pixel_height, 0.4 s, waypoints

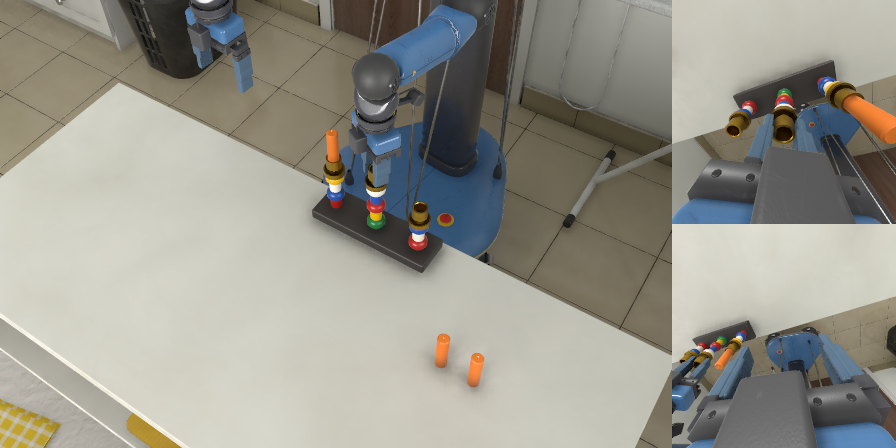R -234 892 1066, 0 100 0, -74 0 67, 94. L 30 1039 949, 0 100 -1, -43 1 90, 30. Camera 1217, -3 78 62, 100 4 0

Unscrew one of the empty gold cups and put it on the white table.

L375171178500497500494
